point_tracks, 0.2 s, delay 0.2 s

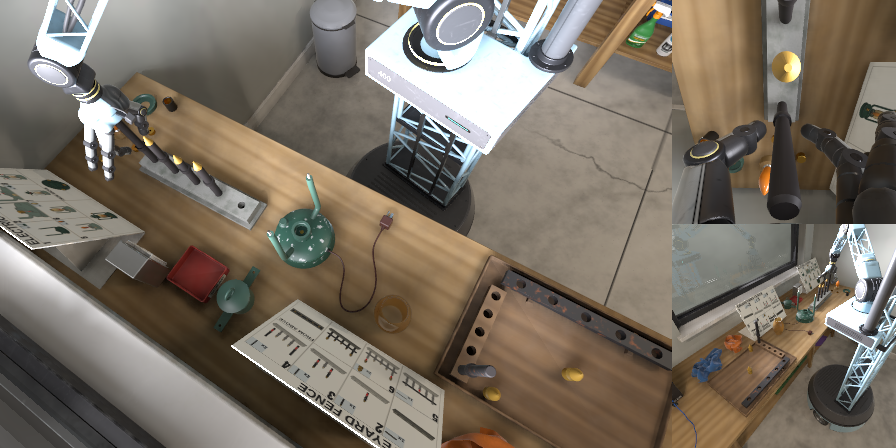R -554 -232 1005, 5 37 93, -50 81 -30, 46, tips 0 -36 175, 30 121 161, 0 33 178, -30 120 161. Base. Camera 974, -6 -36 -93
0: (104.9, 109.0, 0.894)
1: (140.4, 129.0, 1.015)
2: (124.2, 147.1, 0.995)
3: (0.000, -0.036, 0.175)
4: (0.030, 0.121, 0.161)
5: (0.000, 0.033, 0.178)
6: (-0.030, 0.120, 0.161)
base: (0.000, 0.000, 0.000)

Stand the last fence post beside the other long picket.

0: (99.2, 103.3, 0.875)
1: (136.1, 124.4, 0.996)
2: (119.5, 142.7, 0.976)
4: (0.030, 0.125, 0.156)
5: (0.000, 0.034, 0.178)
6: (-0.030, 0.124, 0.157)
